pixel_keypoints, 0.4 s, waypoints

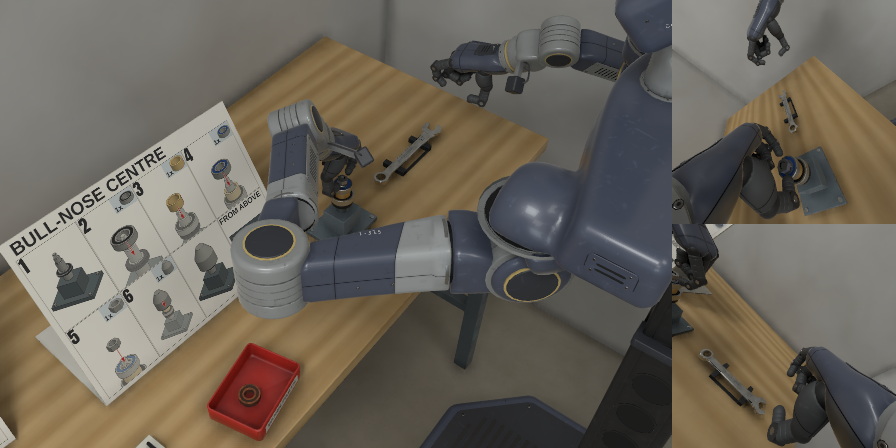R 225 -246 1460, -21 50 84, -86 -51 9, 28, tips 16 17 107, 16 77 107, 6 43 74, -10 40 66, -21 39 60. L 9 -72 1354, 0 67 74, -49 64 -59, 17, tips 17 -24 107, 17 -70 108, 7 -43 69, -10 -41 60, -22 -40 54. Base. Camera 1077, 0 -67 -75

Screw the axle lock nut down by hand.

R640240500627314500607297500t500500500i500500500m500500500r500500500l500500500 L505360498505447499504427498t500500499i499501500m500500505r500501504l500501504 B500500500
